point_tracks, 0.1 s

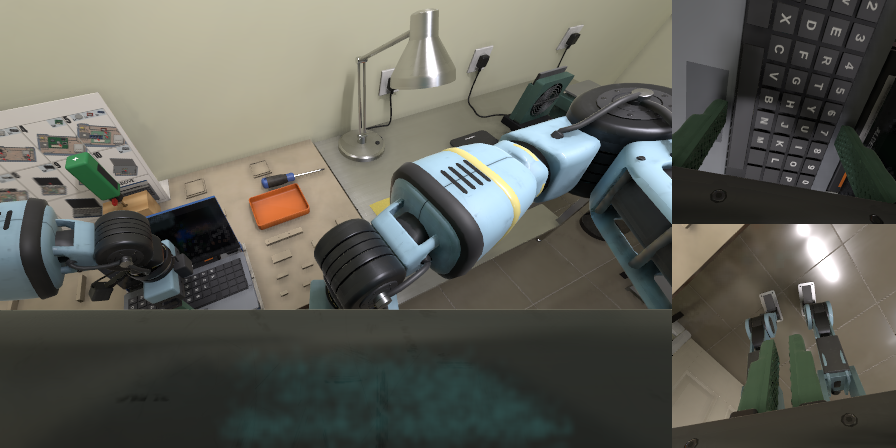R 22 161 433, 0 58 82, 100 0 0, 11. L -323 147 572, 0 58 81, -42 -74 53, 92. Base. Head 0 54. Camera 1417, 0 -58 -81
0: (352.5, 295.4, 0.335)
1: (339.0, 321.4, 0.433)
2: (357.8, 321.4, 0.433)
10: (155.4, 265.9, 0.474)
11: (183.1, 269.5, 0.602)
12: (189.2, 314.8, 0.542)
base: (0.000, 0.000, 0.000)
head: (-0.001, 0.949)

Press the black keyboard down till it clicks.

10: (154.9, 266.4, 0.472)
11: (182.6, 268.8, 0.600)
12: (189.1, 316.9, 0.538)
head: (-0.002, 0.949)
